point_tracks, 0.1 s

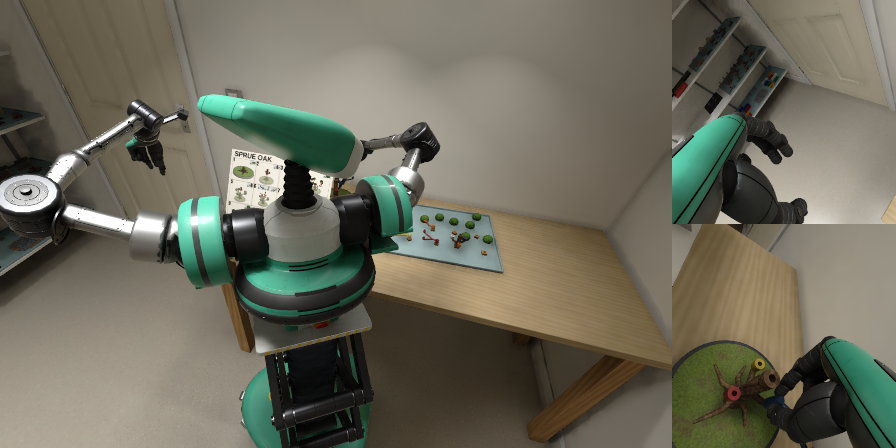R 21 -191 1407, 0 75 66, -77 -42 48, 1, tips 16 36 124, 17 58 125, 7 45 63, -10 43 56, -22 42 51. L -556 -176 984, -4 77 63, 74 44 -50, 45, tips 15 -16 124, 24 -76 125, 6 -77 125, -10 -40 66, -21 -39 59. Base. Camera 835, 3 -77 -63
0: (339.9, 156.1, 1.327)
1: (341.6, 180.9, 1.402)
2: (337.9, 179.2, 1.412)
3: (0.016, 0.036, 0.124)
4: (0.017, 0.058, 0.125)
5: (0.007, 0.045, 0.063)
6: (-0.010, 0.043, 0.056)
7: (-0.022, 0.042, 0.051)
10: (143.1, 129.4, 0.908)
11: (161.4, 170.2, 0.967)
12: (151.7, 162.8, 1.000)
13: (0.015, -0.016, 0.124)
14: (0.024, -0.076, 0.125)
15: (0.006, -0.077, 0.125)
16: (-0.010, -0.040, 0.066)
17: (-0.021, -0.039, 0.059)
base: (0.000, 0.000, 0.000)

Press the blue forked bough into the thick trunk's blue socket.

0: (340.0, 156.0, 1.327)
1: (341.6, 180.8, 1.401)
2: (338.1, 179.2, 1.411)
3: (0.017, 0.046, 0.121)
4: (0.018, 0.047, 0.121)
10: (143.0, 129.3, 0.907)
11: (161.4, 170.1, 0.967)
12: (151.7, 162.7, 1.000)
